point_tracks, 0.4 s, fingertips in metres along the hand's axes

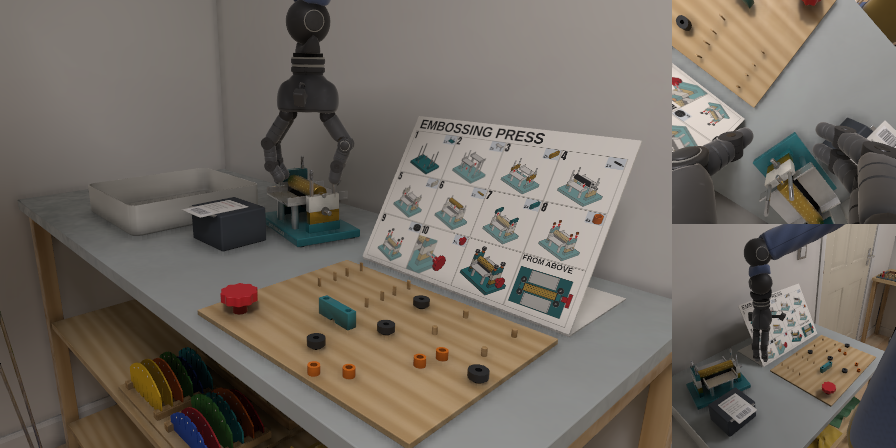R -53 -96 1046, -2 96 29, -98 -8 19, 80, tips 0 -52 177, 15 51 178, -15 50 178. Base. Camera 389, 0 -96 -29
0: (306.9, 105.4, 1.011)
1: (332.9, 172.7, 1.037)
2: (280.7, 169.6, 1.055)
3 thumb: (0.000, -0.052, 0.177)
4 index: (0.015, 0.051, 0.178)
5 middle: (-0.015, 0.050, 0.178)
base: (0.000, 0.000, 0.000)

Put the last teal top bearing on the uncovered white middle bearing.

0: (314.1, 118.7, 0.920)
1: (341.1, 193.2, 0.938)
2: (286.7, 187.1, 0.972)
4 index: (0.015, 0.050, 0.178)
5 middle: (-0.015, 0.051, 0.178)
